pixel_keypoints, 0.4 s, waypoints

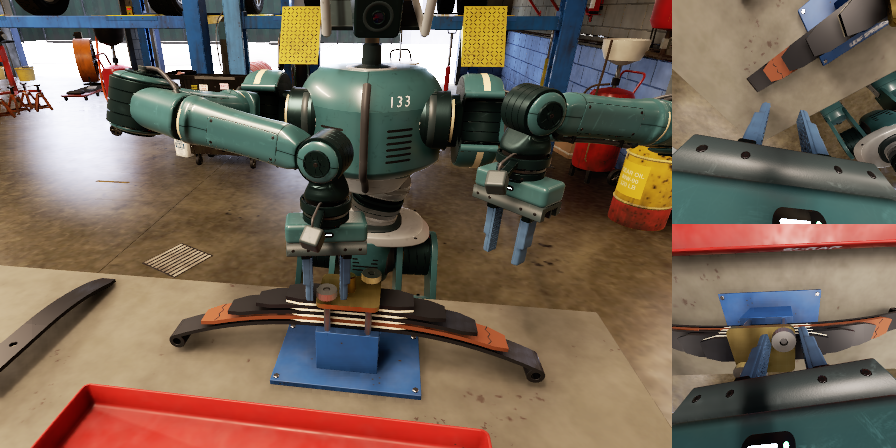R -14 100 645, 0 90 44, -100 2 -5, 39. L 256 38 651, 0 89 45, -58 -37 73, 39. Base. Camera 540, 0 -89 -45

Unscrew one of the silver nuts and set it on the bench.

R488489499502609466477584533 B500500500
